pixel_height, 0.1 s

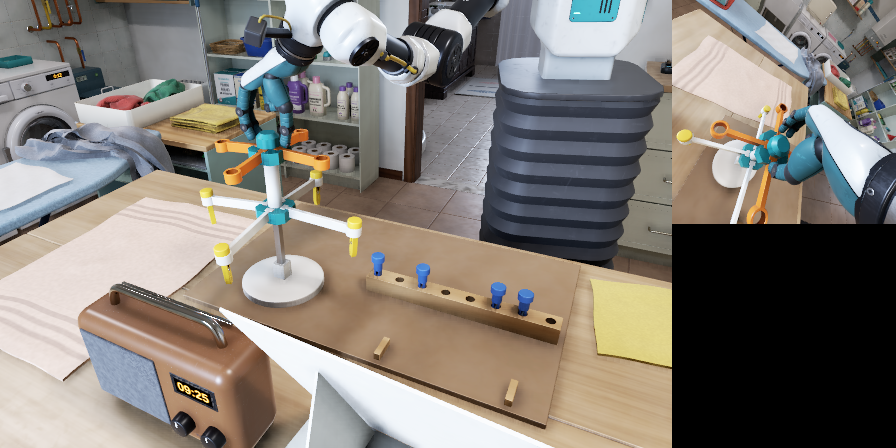R -114 258 753, 0 100 0, -79 0 61, 51, tips 15 14 124, 23 80 125, 6 80 125, -10 40 62, -22 40 56. Base. Camera 553, -2 49 87, 100 4 0

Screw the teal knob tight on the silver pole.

R268133296500468500498t499500500i500499500m500499500r500500502l500500502 B500500500
